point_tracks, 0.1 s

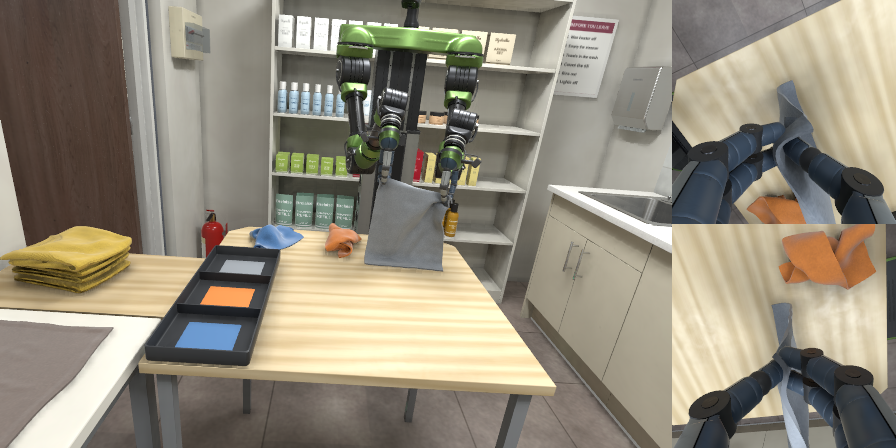R 145 -137 1193, -9 96 25, 10 -24 96, 0, tips 0 -6 146, 12 4 146, -12 5 148. L 330 -80 1203, -9 96 25, -48 18 -86, 0, tips 0 7 145, 12 -7 146, -12 -6 147. Base. Camera 534, 8 -94 -34
0: (388.3, 136.7, 1.162)
1: (383.3, 177.9, 1.183)
2: (383.2, 177.0, 1.202)
3: (0.000, -0.006, 0.146)
4: (0.012, 0.004, 0.146)
5: (-0.012, 0.005, 0.148)
10: (450.4, 156.8, 1.173)
11: (443.3, 197.1, 1.195)
12: (444.9, 196.3, 1.212)
13: (0.000, 0.007, 0.145)
14: (0.012, -0.007, 0.146)
15: (-0.012, -0.006, 0.147)
base: (0.000, 0.000, 0.000)

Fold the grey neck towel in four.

0: (386.2, 143.1, 1.192)
1: (381.7, 183.1, 1.217)
2: (381.6, 181.9, 1.236)
3: (0.000, 0.021, 0.129)
4: (0.012, -0.015, 0.136)
5: (-0.012, -0.018, 0.135)
10: (447.4, 161.8, 1.207)
11: (440.5, 200.8, 1.232)
12: (442.2, 199.8, 1.249)
13: (0.000, -0.018, 0.130)
14: (0.012, 0.013, 0.136)
15: (-0.012, 0.015, 0.136)
